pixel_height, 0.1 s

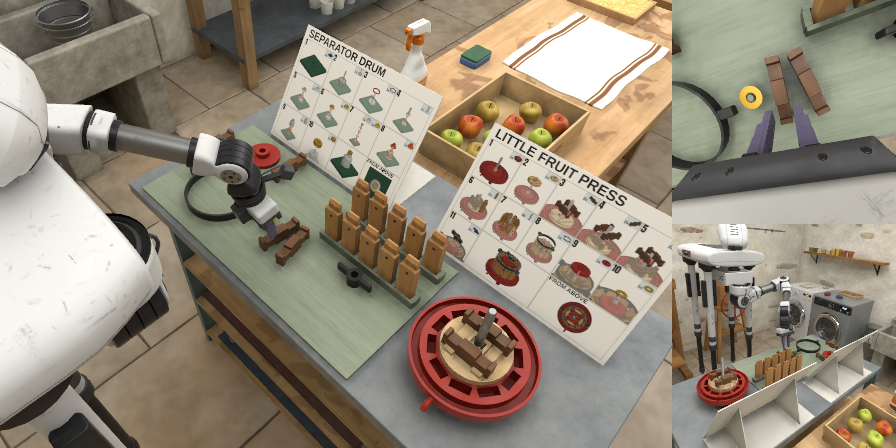R -133 860 735, 17 97 14, 65 0 -76, 27. Base. Camera 931, 1 75 66, 100 -2 0

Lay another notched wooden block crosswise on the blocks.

R266227070500500500500 B500500500
